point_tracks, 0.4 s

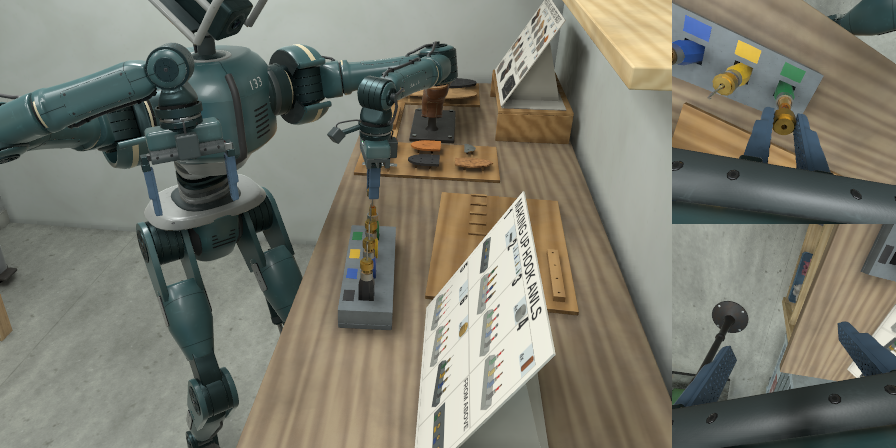R -221 -39 1008, 10 92 38, 94 -21 27, 110. L 78 -72 1341, -1 88 48, -9 -48 87, 22. Base. Camera 1565, -2 -87 -48
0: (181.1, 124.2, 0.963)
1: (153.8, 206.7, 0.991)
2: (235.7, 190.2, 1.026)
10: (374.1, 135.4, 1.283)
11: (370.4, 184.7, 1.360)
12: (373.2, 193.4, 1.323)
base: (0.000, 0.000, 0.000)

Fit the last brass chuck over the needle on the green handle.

0: (181.1, 124.2, 0.963)
1: (153.9, 206.8, 0.991)
2: (235.7, 190.2, 1.026)
10: (374.5, 143.7, 1.290)
11: (370.7, 192.2, 1.366)
12: (372.9, 199.4, 1.338)
